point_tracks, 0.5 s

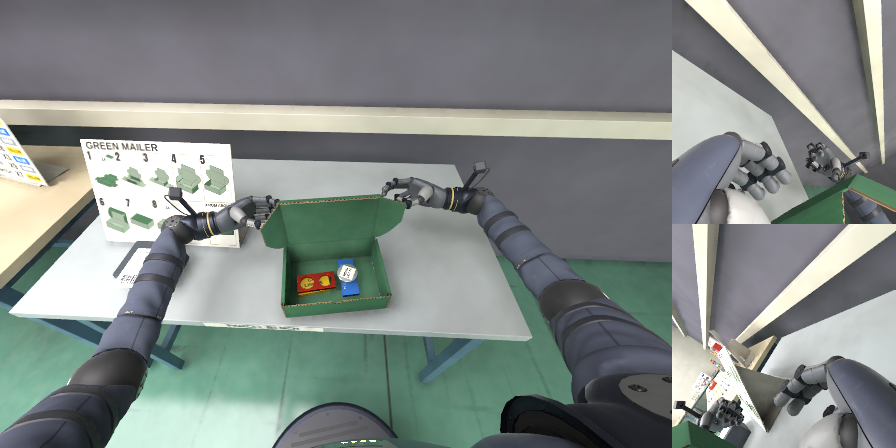R 150 -69 657, -90 34 -29, -44 -63 64, 50, tips 15 14 124, 24 79 125, 6 80 125, -10 40 66, -21 39 59. L -152 -20 611, 94 23 -25, -33 65 -68, 50, tips 15 -14 124, 21 -79 125, 4 -79 125, -12 -80 121, -27 -82 109. Base. Head -10 48. Camera 625, 0 -67 -74
0: (429.3, 183.1, 0.691)
1: (401.1, 204.3, 0.634)
2: (385.2, 189.2, 0.679)
3: (0.015, 0.014, 0.124)
4: (0.024, 0.079, 0.125)
5: (0.006, 0.080, 0.125)
6: (-0.010, 0.040, 0.066)
7: (-0.021, 0.039, 0.059)
10: (230.2, 204.3, 0.641)
11: (264.4, 224.1, 0.588)
12: (278.9, 205.9, 0.635)
13: (0.015, -0.014, 0.124)
14: (0.021, -0.079, 0.125)
15: (0.004, -0.079, 0.125)
16: (-0.012, -0.080, 0.121)
17: (-0.027, -0.082, 0.109)
base: (0.000, 0.000, 0.000)
head: (-0.174, 0.839)

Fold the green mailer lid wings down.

0: (454.0, 194.4, 0.644)
1: (413.5, 212.0, 0.615)
2: (403.5, 193.8, 0.663)
4: (0.023, 0.079, 0.126)
5: (0.007, 0.080, 0.126)
10: (230.2, 204.3, 0.641)
11: (264.4, 224.0, 0.588)
12: (279.0, 205.9, 0.635)
13: (0.016, -0.014, 0.124)
15: (0.004, -0.078, 0.125)
head: (-0.173, 0.838)
